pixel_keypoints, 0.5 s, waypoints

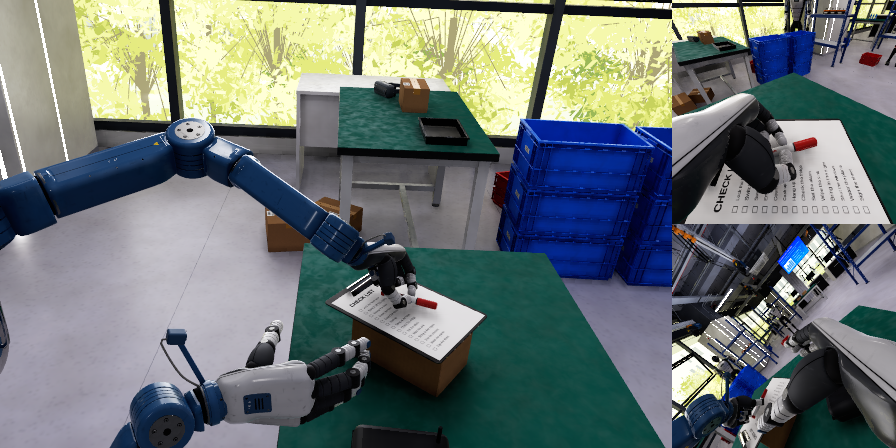R -32 195 939, 43 -33 84, 91 15 -40, 136, tips 21 -15 175, 30 148 177, 6 149 178, -18 150 173, -40 147 146. L 177 181 1315, 46 86 22, -39 42 -82, 2, tips 25 -48 155, 26 -80 157, 9 -64 89, -15 -61 79, -32 -59 72. Camera 938, 4 -88 -47

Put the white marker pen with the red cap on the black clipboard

R445729500441654500523686500 L551554503572621506574615501t500496499i500504498m500501504r500501504l501501504
